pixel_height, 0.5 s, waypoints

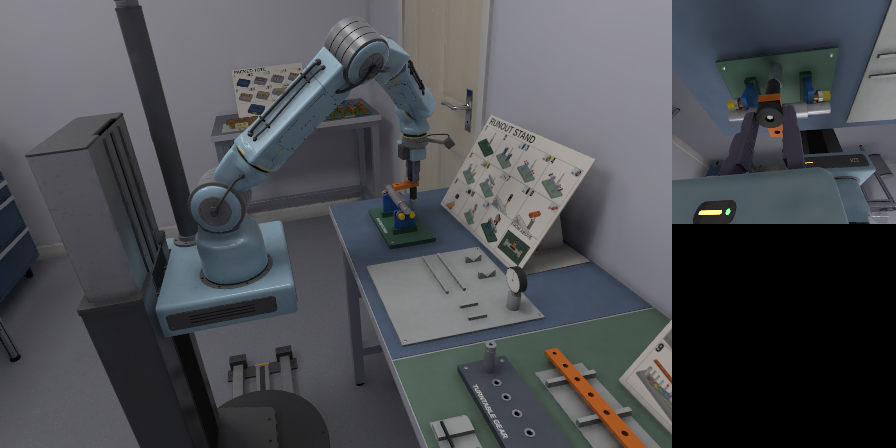R 179 460 1124, 0 100 0, 29 0 -96, 29. Base. Camera 611, -4 46 89, 100 8 0

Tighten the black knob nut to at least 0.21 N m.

R409176148500606500487 B500500500
